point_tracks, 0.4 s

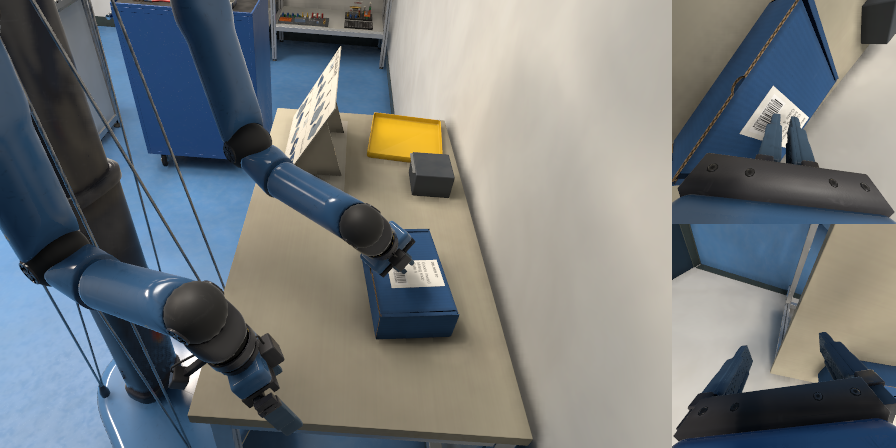R -85 262 687, 39 69 61, -38 -48 79, 94. L 143 83 954, 44 36 82, 66 -75 -3, 13. Base. Camera 1677, 6 -74 -67
0: (238.8, 354.5, 0.614)
1: (290.7, 426.6, 0.642)
2: (269.6, 367.7, 0.732)
10: (382.2, 244.1, 0.855)
11: (407.6, 256.4, 0.953)
12: (397.3, 267.9, 0.955)
base: (0.000, 0.000, 0.000)

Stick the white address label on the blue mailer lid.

0: (238.8, 354.3, 0.614)
1: (290.7, 426.5, 0.642)
2: (269.6, 367.6, 0.732)
10: (379.7, 250.0, 0.865)
11: (405.1, 261.4, 0.963)
12: (394.9, 272.9, 0.964)
